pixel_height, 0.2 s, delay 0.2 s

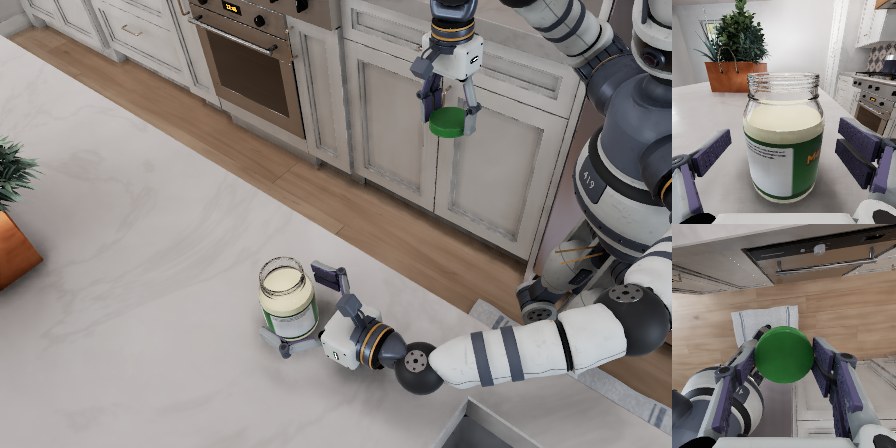R 142 591 753, 3 100 -6, -68 7 73, 70. L -134 703 473, -81 9 58, 58 0 82, 120. Camera 762, -7 75 66, 100 9 0

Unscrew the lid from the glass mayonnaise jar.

R447122168478507490490 L305307065500500500500
